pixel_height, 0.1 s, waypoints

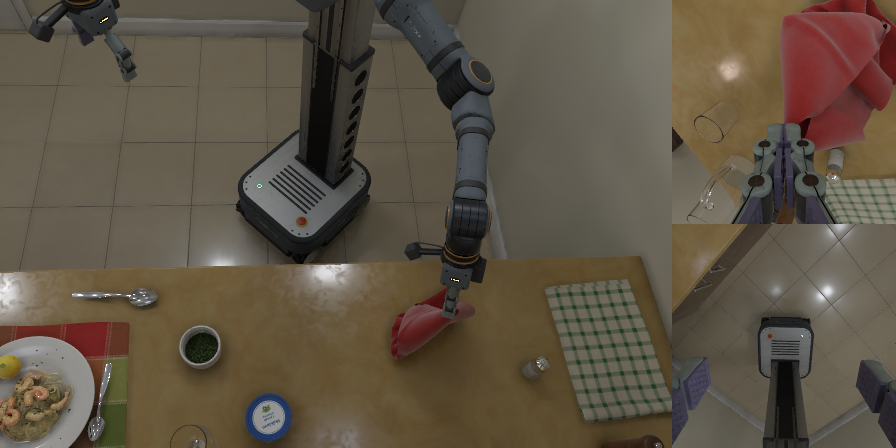R -342 794 718, 0 100 0, -75 0 66, 106. L 310 1032 350, 7 92 -39, 35 34 87, 0. Camera 1295, 7 89 45, 100 -8 0

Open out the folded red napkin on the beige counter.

R108059502500500500501 L449300291501500500500
